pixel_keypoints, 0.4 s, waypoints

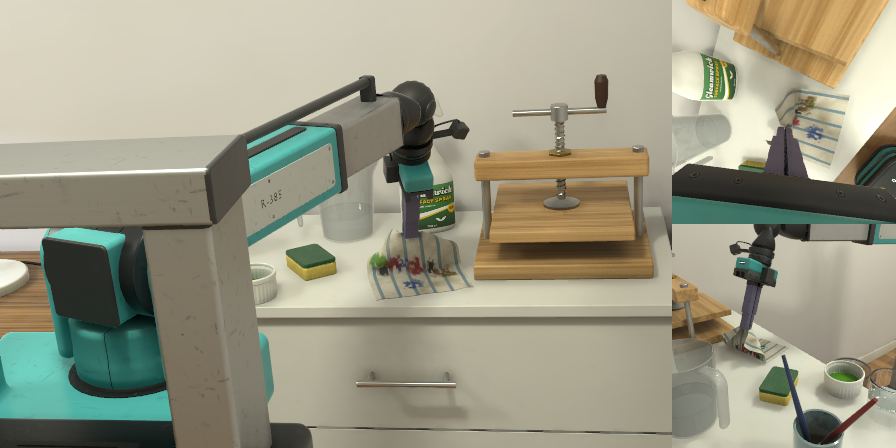R 130 8 1957, 3 74 67, 16 66 -74, 2. Camera 1565, -9 -94 -33

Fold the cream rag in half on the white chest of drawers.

R587484459580538468582550472
